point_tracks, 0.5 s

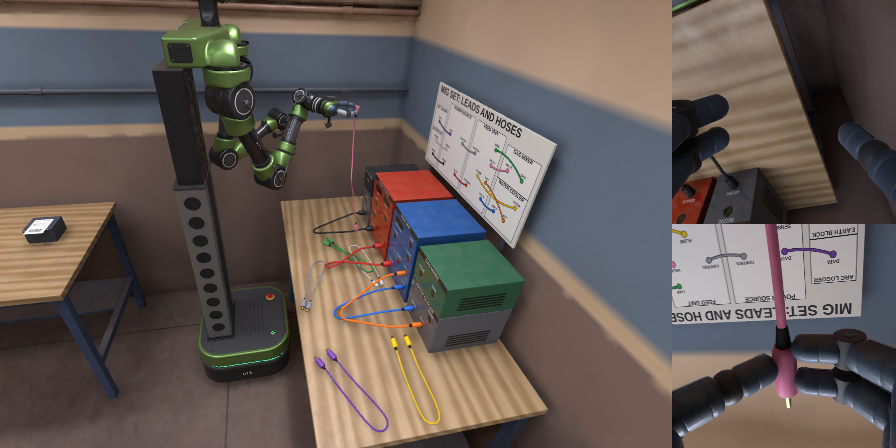R 91 -451 1429, 99 9 10, -3 -57 82, 8, tips 0 -12 128, 12 13 129, -12 13 130. L -238 -378 1934, 16 84 52, 23 -54 81, 70, tips 0 44 144, 12 -43 145, -12 -43 145. Base. Camera 1061, 4 -83 -56
0: (327.9, 107.0, 1.417)
1: (357.9, 111.8, 1.417)
2: (357.3, 109.7, 1.440)
3: (0.000, -0.012, 0.128)
4: (0.012, 0.013, 0.129)
5: (-0.012, 0.013, 0.130)
10: (286.2, 131.9, 1.872)
11: (294.0, 150.3, 1.970)
12: (288.5, 156.7, 1.897)
13: (0.000, 0.044, 0.144)
14: (0.012, -0.043, 0.145)
15: (-0.012, -0.043, 0.145)
base: (0.000, 0.000, 0.000)

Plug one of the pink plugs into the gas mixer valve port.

0: (328.0, 107.0, 1.417)
1: (357.8, 111.5, 1.420)
2: (357.4, 109.9, 1.436)
3: (0.000, -0.008, 0.126)
4: (0.012, 0.008, 0.127)
5: (-0.012, 0.010, 0.128)
